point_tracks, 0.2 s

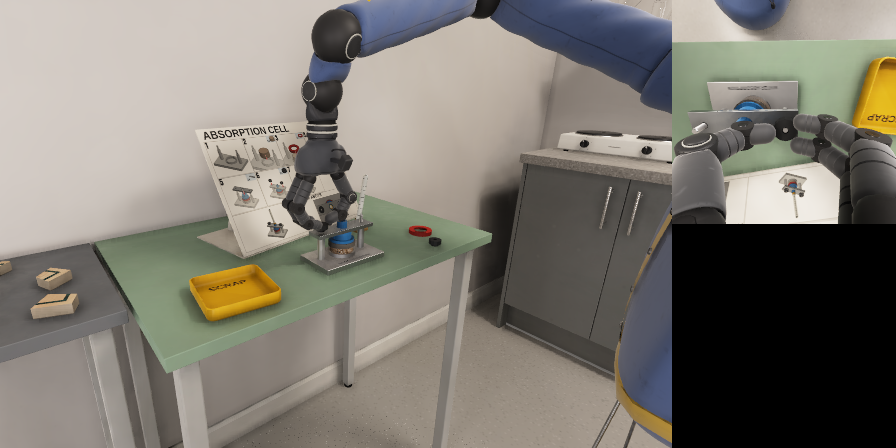R -30 2 822, -2 95 32, -83 17 -54, 18, tips 0 -21 158, 15 20 160, -15 19 160. Base. Camera 359, 1 -94 -33
0: (320.8, 166.7, 0.783)
1: (328.2, 222.5, 0.832)
2: (312.7, 225.7, 0.812)
3: (0.000, -0.021, 0.158)
4: (0.015, 0.020, 0.160)
5: (-0.015, 0.019, 0.160)
base: (0.000, 0.000, 0.000)

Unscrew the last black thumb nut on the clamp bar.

0: (321.3, 166.8, 0.783)
1: (324.0, 222.7, 0.832)
2: (318.2, 225.7, 0.813)
3: (0.000, 0.001, 0.145)
4: (0.015, -0.001, 0.149)
5: (-0.015, 0.000, 0.150)
